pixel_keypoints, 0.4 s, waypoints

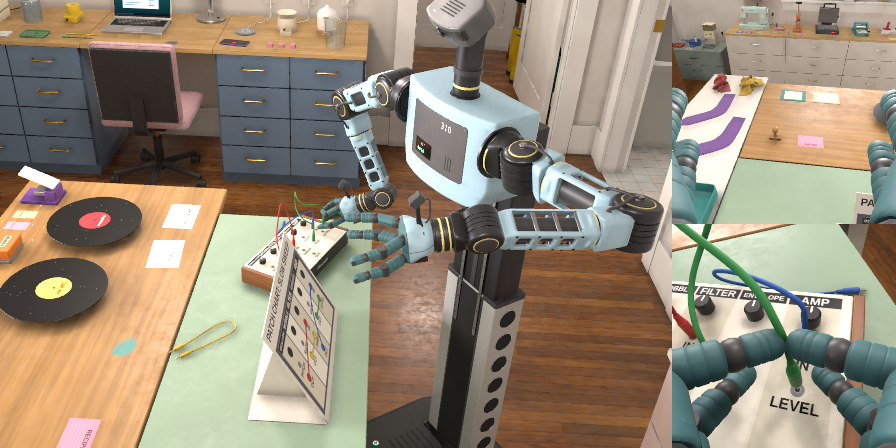R -45 -21 2358, -87 29 39, 24 -43 87, 0, tips 19 -7 110, 19 9 109, -19 26 131, -19 -27 131. L 35 39 1310, -99 14 2, -6 -55 84, 112, tips 19 66 131, 19 -66 131, -19 -66 131, -19 66 131. Base. Camera 1374, 2 -84 -54

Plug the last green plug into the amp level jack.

R518476503483497501486491504t500506496i500492494m500499500r500500500 L587518500516501500522566500 B500500500
